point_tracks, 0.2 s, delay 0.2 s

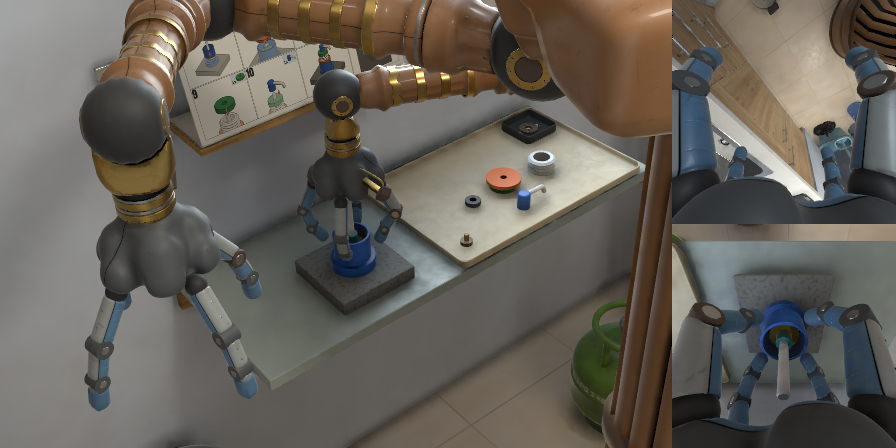R 27 17 1652, 8 80 60, -98 -4 18, 82, tips 0 -51 178, 51 0 179, 0 51 179, -50 0 179. L -175 128 1032, 8 80 60, 68 -48 55, 195, tips 0 110 179, 110 0 179, 0 -110 179, -110 0 179. Camera 1107, -8 -80 -60
0: (345.0, 177.1, 1.580)
1: (378.3, 233.3, 1.642)
2: (322.2, 231.2, 1.661)
3: (0.000, -0.051, 0.178)
4: (0.051, 0.000, 0.179)
5: (0.000, 0.051, 0.179)
6: (-0.050, 0.000, 0.179)
10: (157.9, 253.9, 0.960)
11: (248.9, 287.0, 1.092)
12: (100.1, 393.2, 0.972)
13: (0.000, 0.110, 0.179)
14: (0.110, 0.000, 0.179)
15: (0.000, -0.110, 0.179)
16: (-0.110, 0.000, 0.179)

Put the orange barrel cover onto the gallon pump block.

0: (343.2, 141.0, 1.537)
1: (377.4, 200.2, 1.600)
2: (320.0, 198.4, 1.619)
10: (157.9, 254.0, 0.960)
11: (248.9, 287.1, 1.092)
12: (100.1, 393.4, 0.972)
